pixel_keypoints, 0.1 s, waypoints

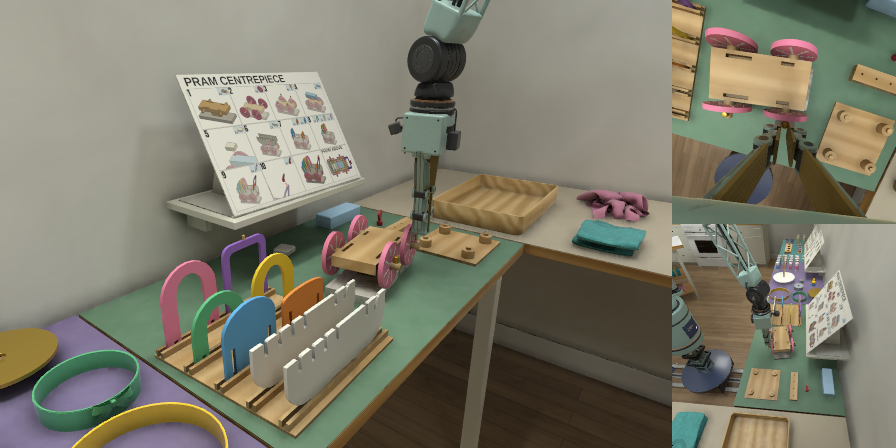R 188 -2 994, -2 94 35, 46 -30 83, 11. Base. Camera 462, 0 -94 -34

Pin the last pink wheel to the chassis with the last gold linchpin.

R589420501582501505585497497 B500500500
